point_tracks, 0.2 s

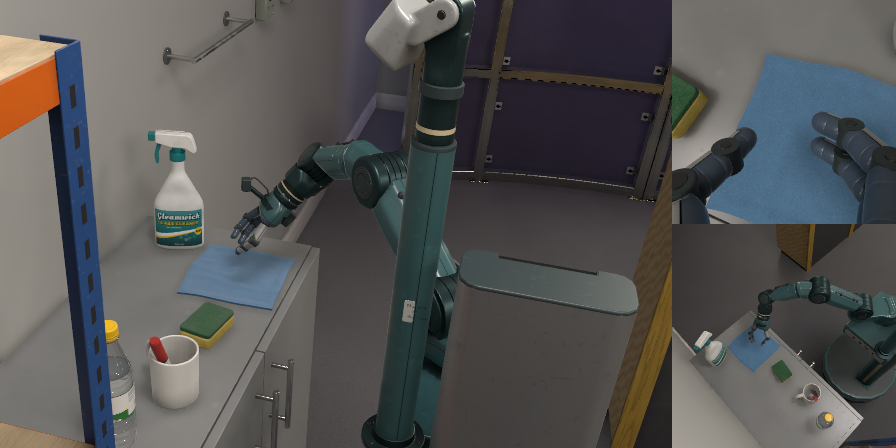R -191 36 1556, -70 67 24, -15 -47 87, 34, tips 0 -25 122, 10 24 123, -10 24 123. Camera 1695, 7 -87 -48
0: (280.5, 200.6, 1.527)
1: (240.0, 248.1, 1.532)
2: (238.8, 234.6, 1.579)
3: (0.000, -0.025, 0.122)
4: (0.010, 0.024, 0.123)
5: (-0.010, 0.024, 0.123)

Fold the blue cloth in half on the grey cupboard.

0: (283.2, 199.8, 1.554)
1: (244.2, 244.8, 1.576)
2: (246.8, 230.8, 1.623)
4: (0.010, 0.023, 0.123)
5: (-0.010, 0.023, 0.123)
